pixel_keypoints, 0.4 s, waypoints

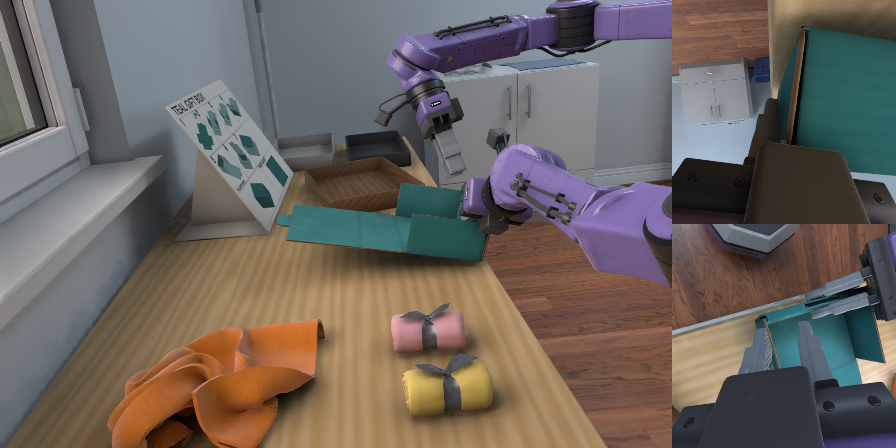R 207 -98 979, 33 94 -9, -6 -7 -100, 30. L 228 -9 924, -10 25 96, -98 -16 -6, 15. Base. Camera 1172, -11 -93 -35

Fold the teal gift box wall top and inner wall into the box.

R596317488611419493616413492 L654462491619493493636497492
